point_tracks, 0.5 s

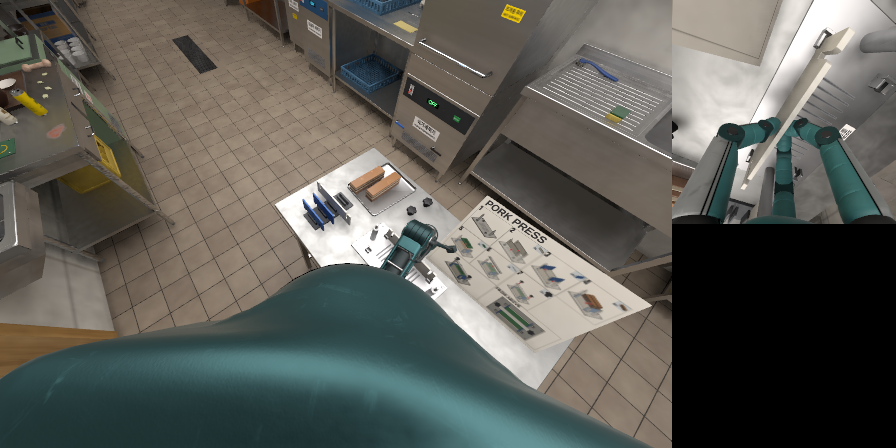R 263 102 792, 0 48 88, -80 53 -29, 0, tips 0 -13 152, 5 3 151, -5 3 150. Base. Camera 810, 0 -48 -88
0: (420.8, 237.6, 0.687)
1: (411.4, 250.4, 0.795)
2: (407.5, 253.6, 0.789)
3: (0.000, -0.013, 0.152)
4: (0.005, 0.003, 0.151)
5: (-0.005, 0.003, 0.150)
base: (0.000, 0.000, 0.000)

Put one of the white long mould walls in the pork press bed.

0: (420.7, 237.7, 0.688)
1: (411.4, 250.4, 0.796)
2: (407.2, 253.8, 0.790)
3: (0.000, -0.014, 0.152)
4: (0.006, 0.003, 0.151)
5: (-0.006, 0.003, 0.150)
